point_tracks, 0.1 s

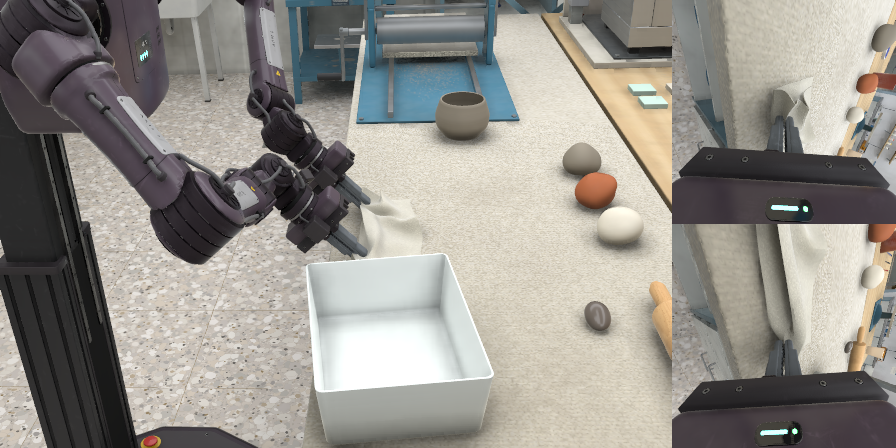R 39 51 1357, 74 61 29, 67 -63 -39, 2. L 52 -44 1533, 73 62 27, 67 -63 -39, 2. Camera 721, -5 -88 -48
0: (306.1, 209.8, 1.323)
1: (353.1, 256.0, 1.362)
2: (361.8, 248.2, 1.353)
10: (316.6, 161.4, 1.501)
11: (365.4, 196.9, 1.529)
12: (357.7, 204.1, 1.537)

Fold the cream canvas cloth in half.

0: (305.7, 210.5, 1.320)
1: (349.6, 259.8, 1.361)
2: (364.6, 246.4, 1.346)
10: (316.1, 160.1, 1.500)
11: (367.8, 192.8, 1.527)
12: (354.4, 205.1, 1.542)
